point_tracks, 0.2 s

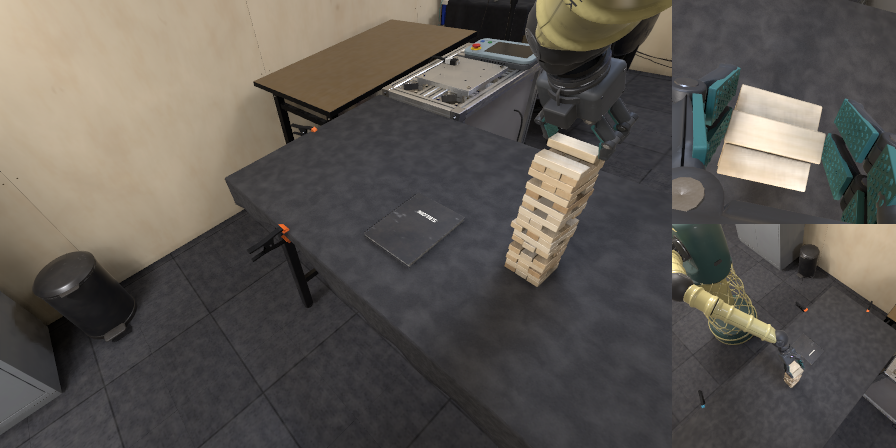R 381 -142 539, 58 31 76, 56 52 -64, 74. Camera 648, -14 -71 -69
0: (577.8, 83.2, 0.448)
1: (552.7, 120.5, 0.569)
2: (615.0, 141.9, 0.509)

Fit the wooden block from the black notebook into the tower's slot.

0: (576.5, 86.0, 0.452)
1: (553.0, 122.9, 0.571)
2: (612.0, 143.4, 0.513)
